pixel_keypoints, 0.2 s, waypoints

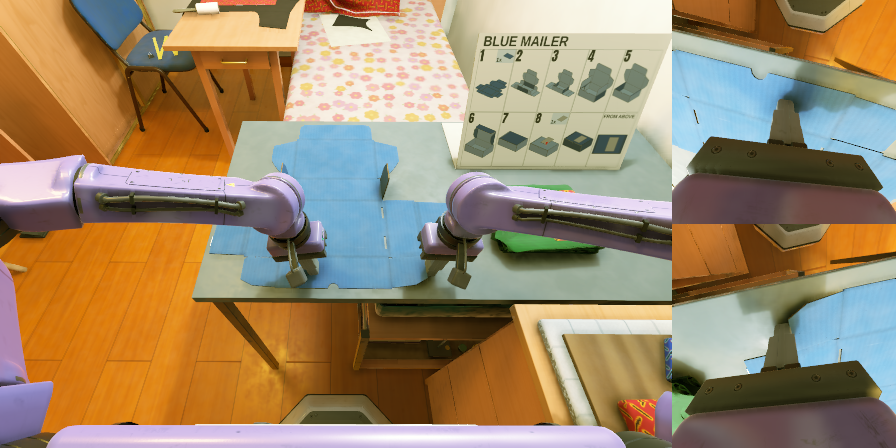R 191 88 619, -8 57 82, -100 -5 -7, 0. L -47 86 620, 21 56 80, -98 12 18, 0. Base. Head 0 55. Camera 572, 0 -57 -82

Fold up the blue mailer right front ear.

R634514498595561490587557482 L458518511471564509481563509 B500500500
